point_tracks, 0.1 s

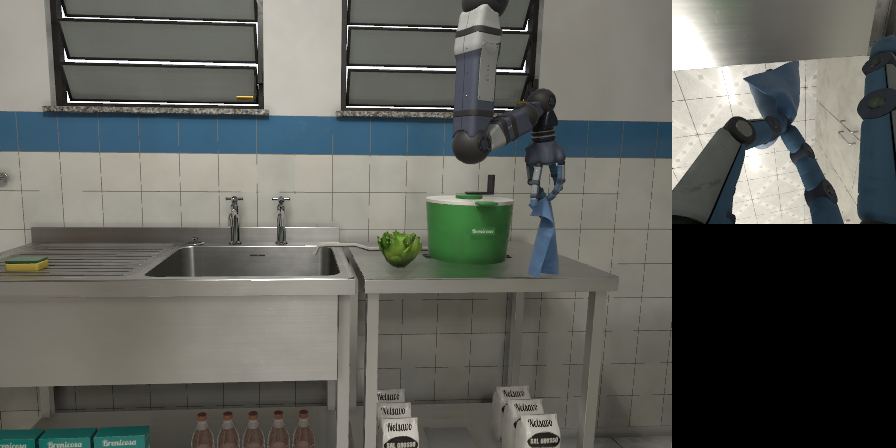R 581 -79 1325, 16 96 22, 72 4 -70, 0, tips 0 -8 148, 96 0 143, 0 7 147, -89 0 146. Base. Camera 1229, 1 -99 -13
0: (543.3, 150.8, 1.299)
1: (542.4, 194.2, 1.332)
2: (549.8, 194.2, 1.318)
3: (0.000, -0.008, 0.148)
4: (0.096, 0.000, 0.143)
5: (0.000, 0.007, 0.147)
6: (-0.089, 0.000, 0.146)
base: (0.000, 0.000, 0.000)

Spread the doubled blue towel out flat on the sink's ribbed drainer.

0: (543.4, 150.7, 1.299)
1: (542.5, 194.1, 1.333)
2: (549.9, 194.1, 1.319)
3: (0.000, 0.003, 0.142)
4: (0.100, 0.000, 0.140)
5: (0.000, -0.007, 0.139)
base: (-0.005, 0.006, 0.006)
